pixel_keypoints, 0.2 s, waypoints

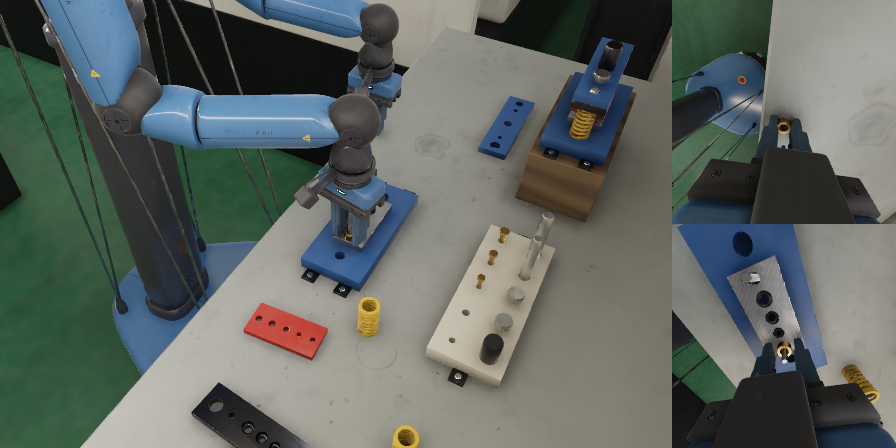R 23 11 1000, -1 69 73, 78 46 -43, 29. L 75 -204 1254, 0 69 73, 87 36 -33, 19. Base. Camera 789, 0 -69 -73

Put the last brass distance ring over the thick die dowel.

R515428500500498501525520499 L538277500541355501529348499 B500500500
